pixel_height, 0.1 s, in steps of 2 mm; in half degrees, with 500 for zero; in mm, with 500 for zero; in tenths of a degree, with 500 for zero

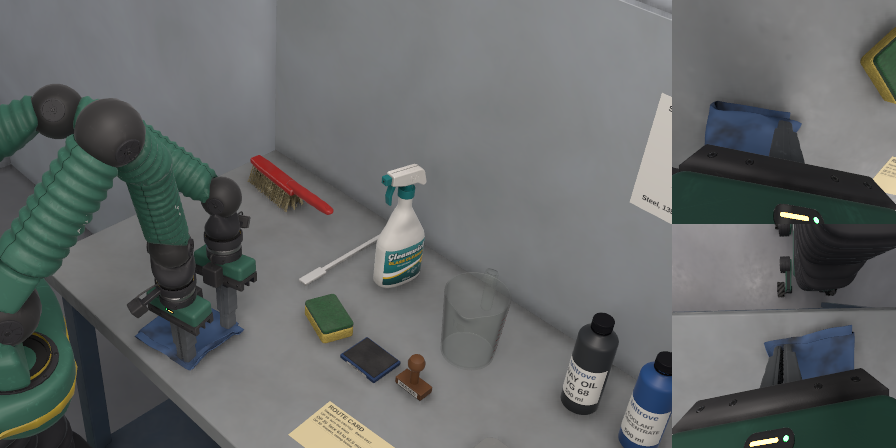R -212 1232 1210, 4 100 6, -83 0 56, 4. L -144 1224 1289, 4 99 -13, 83 -10 -55, 0. Base. Camera 2130, 3 61 79, 100 -5 0

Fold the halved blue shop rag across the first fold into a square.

R186351448500500500503 L230319453500500500536 B500500500
